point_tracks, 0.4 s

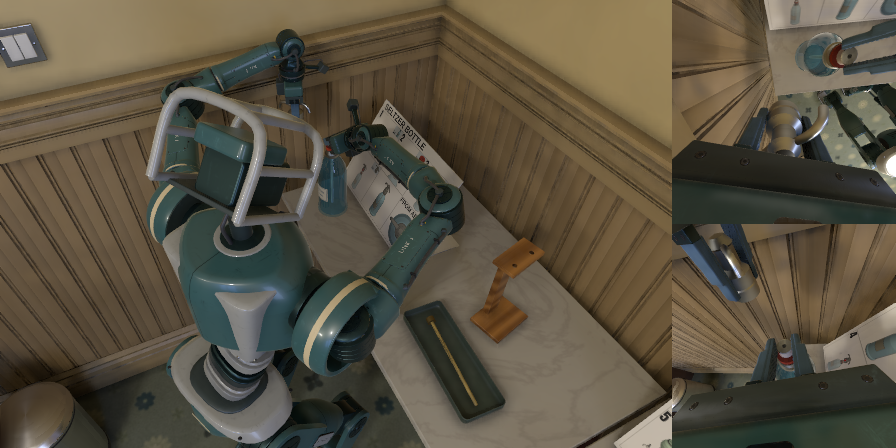R -12 -235 1361, -48 -13 87, 82 -42 39, 20. L -113 -303 1376, 1 70 72, 10 71 -70, 44. Base. Camera 1863, -1 -69 -72
0: (353.1, 137.4, 1.257)
1: (324.9, 141.0, 1.353)
2: (336.8, 135.9, 1.369)
10: (291.7, 76.1, 1.290)
11: (295.3, 121.6, 1.354)
12: (294.4, 108.8, 1.399)
base: (0.000, 0.000, 0.000)

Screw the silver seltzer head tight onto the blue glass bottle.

0: (353.2, 139.4, 1.261)
1: (328.0, 141.6, 1.361)
2: (334.0, 139.0, 1.369)
10: (291.7, 75.8, 1.290)
11: (295.2, 120.3, 1.357)
12: (294.5, 109.5, 1.394)
